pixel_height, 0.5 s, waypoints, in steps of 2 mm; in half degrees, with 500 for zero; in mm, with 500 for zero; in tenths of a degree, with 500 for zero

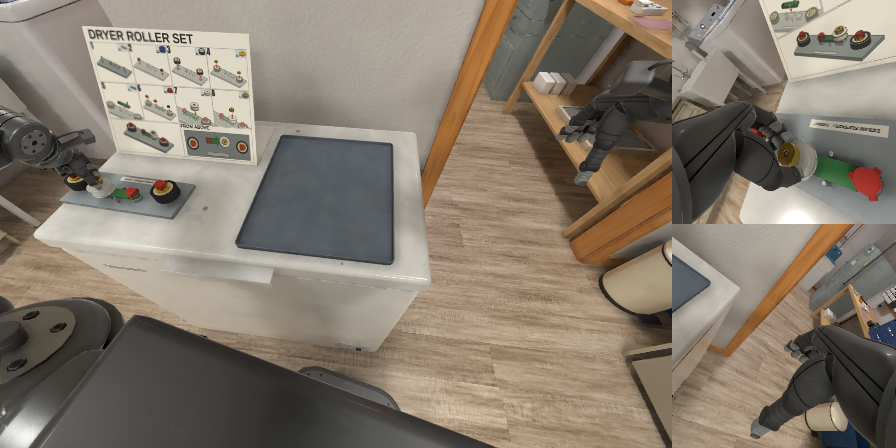R 337 227 288, 0 100 0, 30 0 95, 81, tips 13 -10 103, 18 89 104, 3 89 105, -11 90 102, -24 88 86. L -556 404 422, 2 100 -2, 64 -2 -77, 30, tips 13 -19 104, 20 -61 105, 5 -62 105, -8 -33 51, -18 -33 47. Base. Camera 1319, 0 81 59, 100 0 0

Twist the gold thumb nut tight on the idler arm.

R573154546500500500500 L093178459502490502475t500488499i500506500m500507499r499500504l500500503 B500500500
